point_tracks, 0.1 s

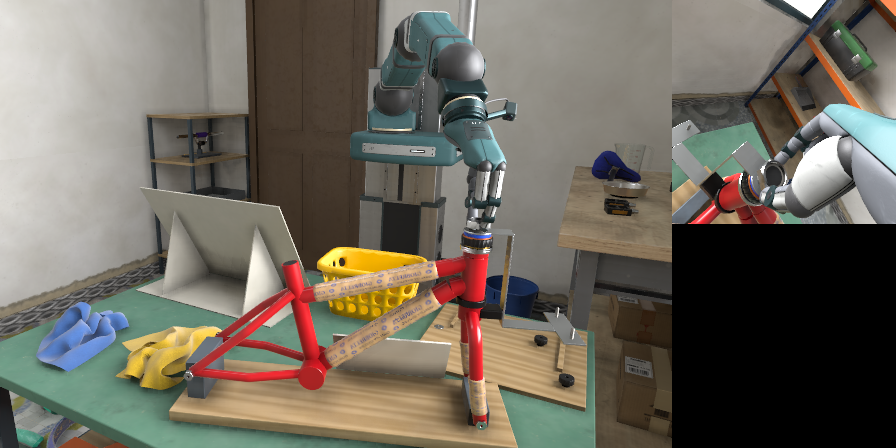R 203 -9 684, -1 97 26, 3 26 -97, 16, tips 13 24 125, 17 66 126, 6 44 69. Base. Camera 1234, 2 -97 -26
0: (486.2, 130.6, 0.653)
1: (474.3, 213.6, 0.701)
2: (482.3, 219.9, 0.667)
3: (0.013, 0.024, 0.125)
4: (0.017, 0.066, 0.126)
5: (0.006, 0.044, 0.069)
base: (0.000, 0.000, 0.000)

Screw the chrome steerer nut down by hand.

0: (486.6, 130.1, 0.653)
1: (476.1, 214.4, 0.694)
2: (480.8, 218.1, 0.674)
3: (0.017, 0.023, 0.125)
4: (0.015, 0.067, 0.126)
5: (0.006, 0.044, 0.068)
